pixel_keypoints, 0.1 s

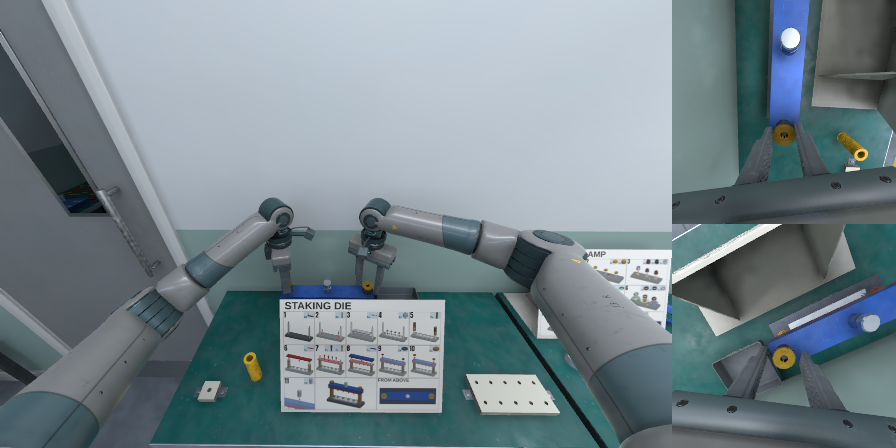R 100 194 735, -1 84 54, -83 -31 47, 51. L -156 192 736, -1 84 54, 20 53 -82, 33. Base. Camera 1550, 0 -84 -55

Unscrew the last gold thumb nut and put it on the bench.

R534546500539600490523580509 L446545500450596505450580495 B500500500
